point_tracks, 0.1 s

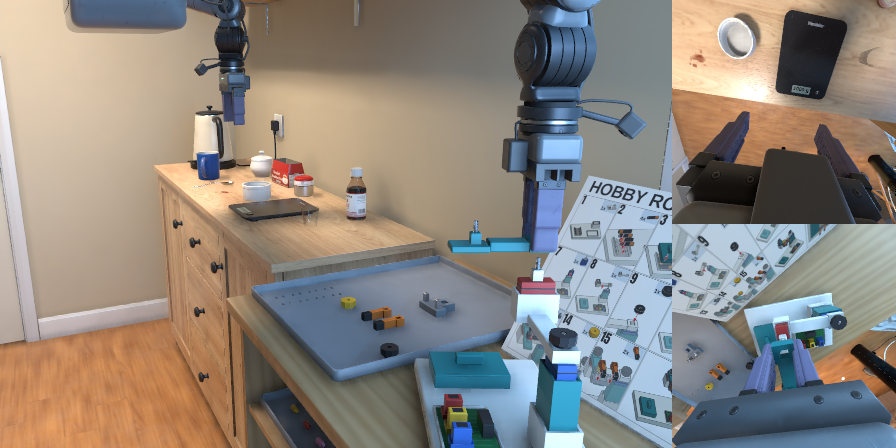R 239 15 722, 0 97 23, -2 23 -97, 27. L -279 -287 1672, 0 97 26, 42 24 -88, 94. Base. Camera 441, 0 -97 -26
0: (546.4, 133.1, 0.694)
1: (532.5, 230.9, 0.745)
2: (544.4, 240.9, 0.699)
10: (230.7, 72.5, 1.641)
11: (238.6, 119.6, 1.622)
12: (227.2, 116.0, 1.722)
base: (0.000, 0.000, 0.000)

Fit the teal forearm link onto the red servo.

0: (546.1, 136.6, 0.696)
1: (535.5, 236.6, 0.734)
2: (540.4, 240.9, 0.714)
